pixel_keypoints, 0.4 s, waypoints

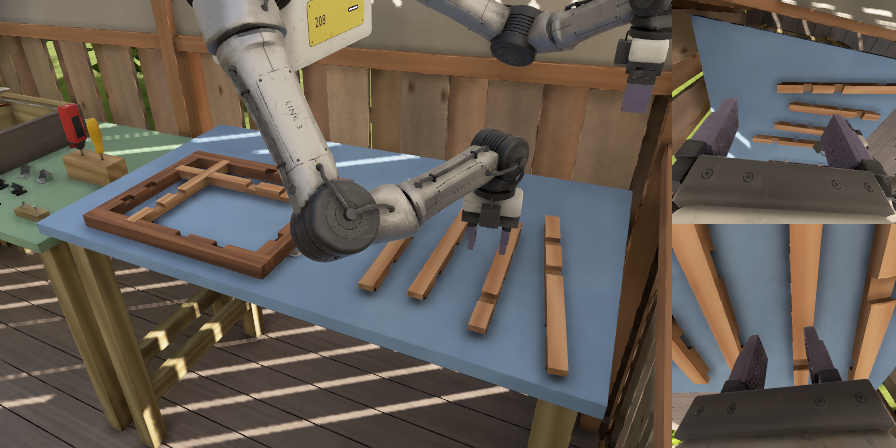R 275 32 959, 4 85 52, 94 14 -30, 43. L 535 -228 941, 5 85 52, -47 48 -74, 94. Camera 1465, -5 -85 -52

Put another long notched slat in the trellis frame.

R715459458685546461723554461 L815203500
